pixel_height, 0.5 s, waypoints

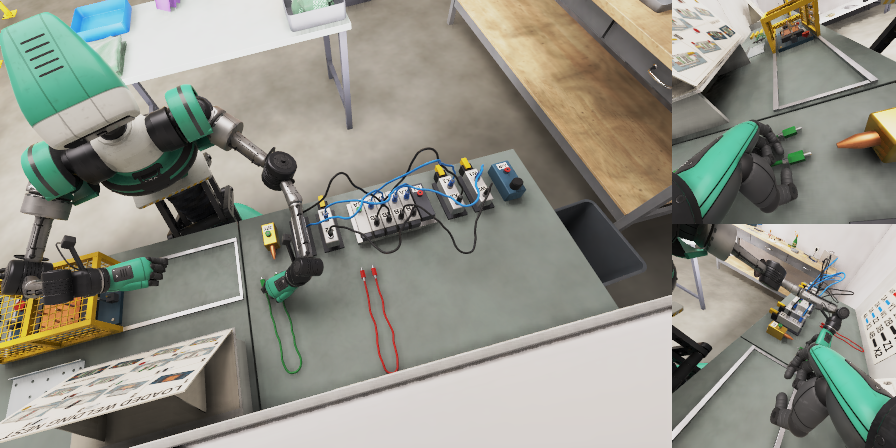R -575 796 287, -9 97 25, 94 0 34, 11, tips 17 28 106, 17 66 108, 6 43 74, -10 40 66, -21 39 59. L -274 990 297, -13 96 24, 88 0 47, 11, tips 17 -28 106, 18 -66 108, 6 -44 74, -10 -40 66, -21 -39 59. Base. Camera 992, -8 89 45, 100 9 0

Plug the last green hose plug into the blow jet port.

R154269196500500500499t500500500i499500500m500500500r500500500l500500499 L277279001505516502501t500501500i500500500m500500500r500500500l500500500
